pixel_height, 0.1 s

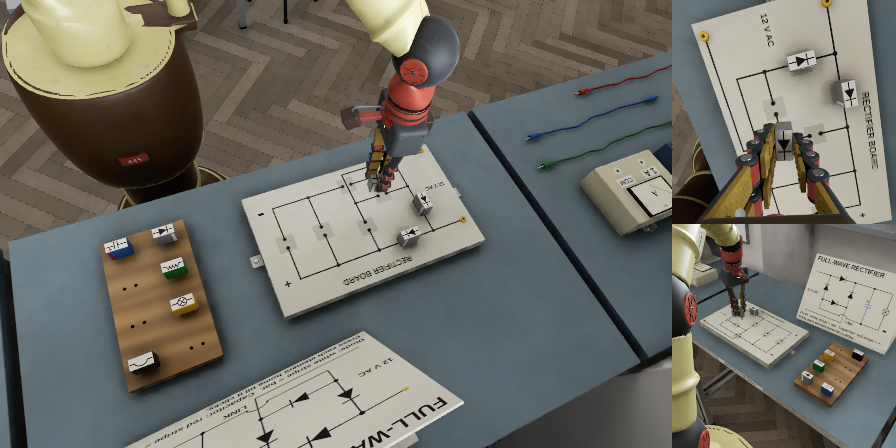R 140 627 428, -1 100 0, 20 0 -98, 19. Camera 743, 8 88 46, 100 -9 0

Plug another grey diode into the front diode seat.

R387175097501480499481
